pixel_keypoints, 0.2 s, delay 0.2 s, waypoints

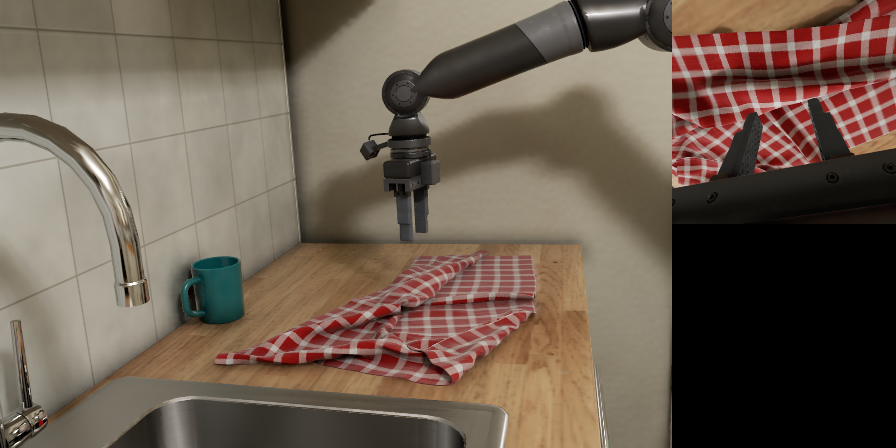R 130 9 1131, 8 98 20, 51 -21 83, 49. Camera 369, -7 -97 -21

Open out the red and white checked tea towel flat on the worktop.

R585404587579508591595497581
